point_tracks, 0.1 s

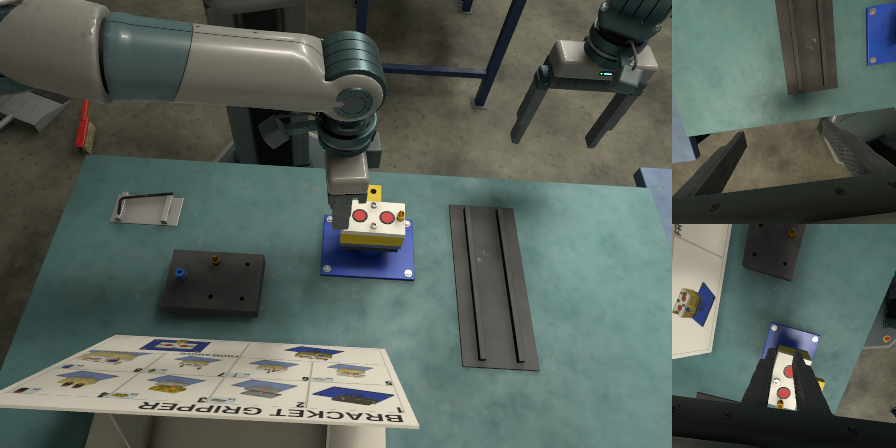R 5 -17 722, -3 52 86, -8 -85 51, 25. L 354 -143 787, -4 51 86, -100 -6 -1, 112. Base. Camera 756, 3 -51 -86
0: (342.0, 160.6, 0.619)
1: (339.8, 224.3, 0.710)
2: (337.4, 198.8, 0.733)
10: (589.8, 78.0, 0.684)
11: (513.1, 132.4, 0.786)
12: (594.3, 137.4, 0.787)
base: (0.000, 0.000, 0.000)

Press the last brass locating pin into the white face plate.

0: (298.2, 171.1, 0.624)
1: (304.3, 231.9, 0.716)
2: (297.2, 206.9, 0.738)
10: (589.9, 78.2, 0.684)
11: (513.3, 132.5, 0.787)
12: (594.5, 137.5, 0.787)
